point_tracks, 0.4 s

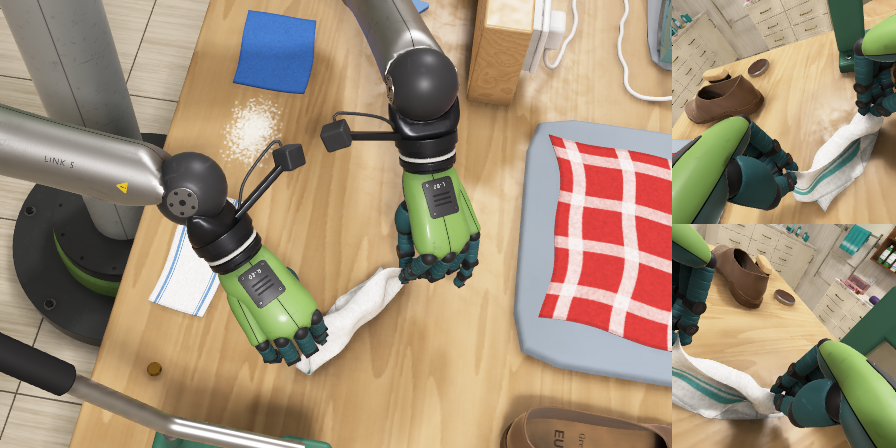R -28 123 1007, 23 52 82, 55 62 -55, 0, tips 15 44 124, 22 54 127, 5 42 123, -12 47 121, -27 49 110. L 83 51 1036, -16 54 82, -39 -80 45, 0, tips 16 -41 123, 22 -52 126, 5 -41 122, -12 -47 122, -28 -84 109. Camera 1865, 2 -49 -87
0: (278.2, 283.7, 0.908)
1: (304.4, 327.8, 1.013)
2: (314.2, 340.4, 1.002)
3: (0.015, 0.044, 0.124)
4: (0.022, 0.054, 0.127)
5: (0.005, 0.042, 0.123)
6: (-0.012, 0.047, 0.121)
7: (-0.027, 0.049, 0.110)
10: (435.3, 209.3, 0.937)
11: (404.8, 260.9, 1.040)
12: (412.3, 275.4, 1.031)
13: (0.016, -0.041, 0.123)
14: (0.022, -0.052, 0.126)
15: (0.005, -0.041, 0.122)
16: (-0.012, -0.047, 0.122)
17: (-0.028, -0.084, 0.109)

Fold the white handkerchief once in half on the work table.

0: (275.3, 270.0, 0.929)
1: (303.1, 316.1, 1.032)
2: (312.6, 328.1, 1.020)
3: (0.017, 0.059, 0.117)
4: (0.019, 0.038, 0.120)
5: (0.004, 0.041, 0.122)
6: (-0.012, 0.048, 0.122)
10: (435.4, 209.2, 0.937)
11: (404.9, 260.8, 1.040)
12: (412.4, 275.3, 1.031)
13: (0.017, -0.053, 0.118)
14: (0.020, -0.038, 0.120)
15: (0.005, -0.042, 0.122)
16: (-0.012, -0.048, 0.122)
